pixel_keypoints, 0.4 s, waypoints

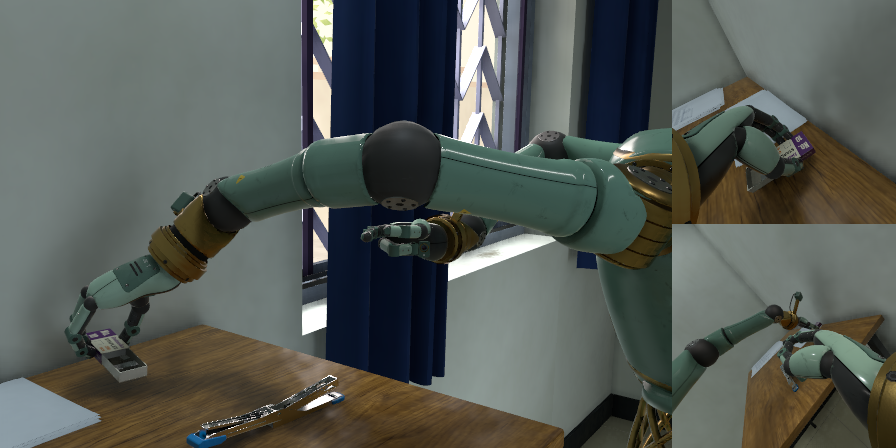R 88 26 812, 2 16 -99, -100 0 -2, 0, tips 28 65 79, 24 92 102, 4 33 54. L -246 124 749, -32 82 48, 76 -8 64, 26, tips 13 -18 104, 19 -56 106, 5 -57 105. Camera 291, 0 -99 -16

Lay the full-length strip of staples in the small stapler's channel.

R563507500t500501500i500500500m500500500 L283545516282684498255693511t503470490i498516495m500514495
